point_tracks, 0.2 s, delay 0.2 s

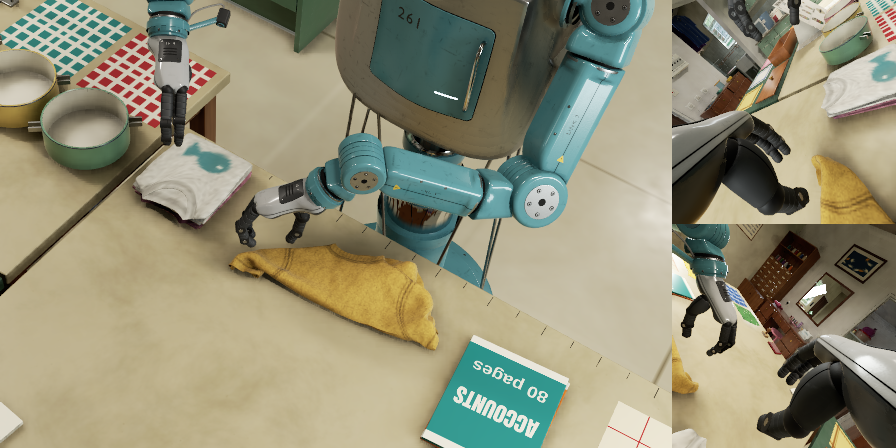R -249 -150 1606, -7 86 50, 7 51 -86, 52, tips 15 13 125, 21 80 126, 4 80 125. L -102 18 1634, -19 63 76, 98 5 20, 47, tips 15 -16 124, 21 -78 125, 4 -78 126. Base. Camera 2166, 9 -63 -77
0: (174.6, 53.8, 1.545)
1: (176.2, 116.9, 1.637)
2: (173.4, 136.8, 1.575)
3: (0.015, 0.013, 0.125)
4: (0.021, 0.080, 0.126)
5: (0.004, 0.080, 0.125)
10: (281.5, 184.9, 1.543)
11: (291.2, 235.5, 1.641)
12: (249.3, 233.7, 1.627)
13: (0.015, -0.016, 0.124)
14: (0.021, -0.078, 0.125)
15: (0.004, -0.078, 0.126)
base: (0.000, 0.000, 0.000)

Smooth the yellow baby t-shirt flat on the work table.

0: (174.7, 53.9, 1.546)
1: (176.2, 117.0, 1.637)
2: (173.4, 136.9, 1.575)
5: (0.004, 0.081, 0.125)
10: (312.6, 185.4, 1.527)
11: (322.6, 234.6, 1.627)
12: (281.0, 237.8, 1.610)
13: (0.015, -0.015, 0.124)
15: (0.003, -0.078, 0.125)
